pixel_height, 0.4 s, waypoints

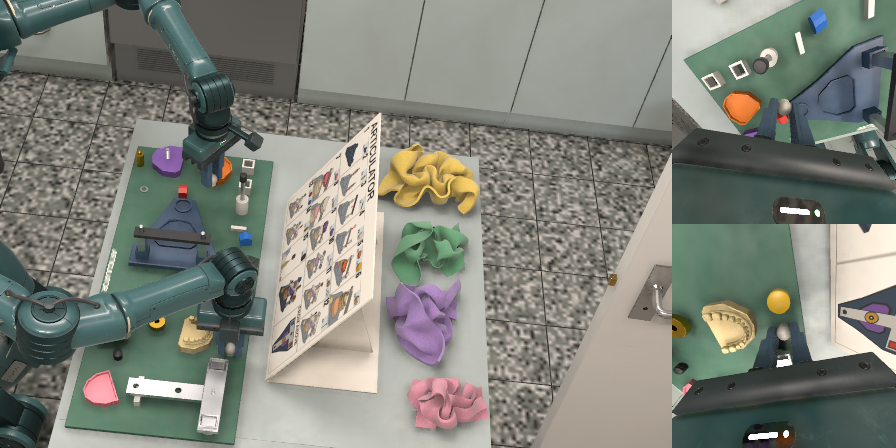R -29 1516 1043, 0 100 0, 100 0 -5, 18. L -88 1446 1377, 0 100 0, -60 0 -80, 18. Base. Camera 1543, 8 75 66, 99 -10 0

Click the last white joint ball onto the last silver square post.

R230346027500500500482 L184181134499554501482 B500500500
